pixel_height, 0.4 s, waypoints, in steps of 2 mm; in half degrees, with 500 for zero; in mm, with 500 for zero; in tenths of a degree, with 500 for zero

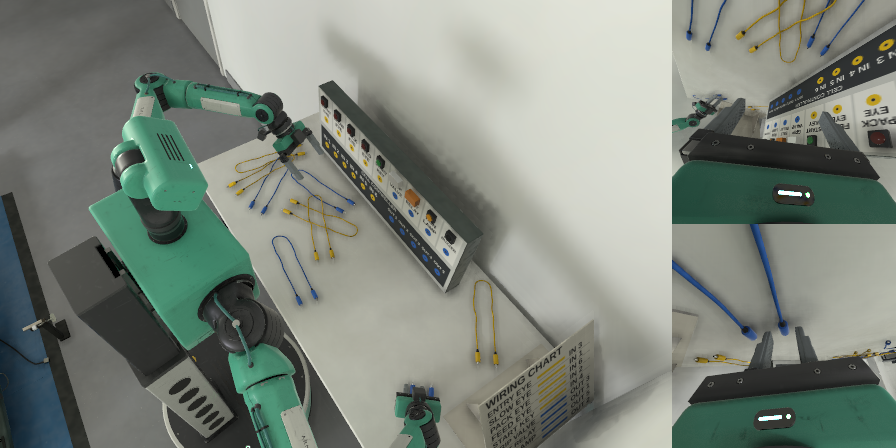R 221 1302 343, 8 76 64, -99 0 13, 34. L -77 1060 961, 56 77 -32, 50 0 87, 110. Base. Camera 2127, 0 82 57, 100 0 0

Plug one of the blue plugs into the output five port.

R413390407 L309162533500500500500 B500500500
